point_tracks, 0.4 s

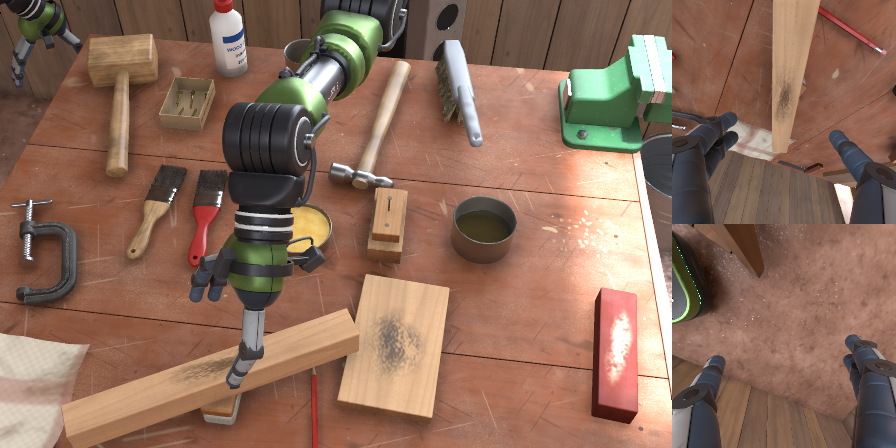R -594 -325 1580, -8 68 73, -86 32 -39, 126, tips 0 -75 146, 12 74 147, -12 74 147. L -130 121 849, -40 69 60, 37 72 -59, 100, tips 0 59 146, 12 -58 147, -12 -58 147. Camera 1765, -1 -64 -77
0: (40.3, 18.4, 1.492)
1: (86.6, 60.3, 1.609)
2: (16.3, 76.9, 1.552)
3: (0.000, -0.075, 0.146)
4: (0.012, 0.074, 0.147)
5: (-0.012, 0.074, 0.147)
10: (255.3, 259.6, 0.776)
11: (235.4, 375.1, 0.813)
12: (205.6, 289.1, 0.884)
13: (0.000, 0.059, 0.146)
14: (0.012, -0.058, 0.147)
15: (-0.012, -0.058, 0.147)

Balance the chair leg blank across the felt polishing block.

0: (40.2, 18.6, 1.492)
1: (86.5, 60.4, 1.608)
2: (16.2, 77.0, 1.552)
10: (264.2, 224.9, 0.739)
11: (244.1, 351.0, 0.773)
12: (210.2, 256.7, 0.849)
13: (0.000, 0.063, 0.146)
14: (0.012, -0.063, 0.147)
15: (-0.012, -0.063, 0.147)
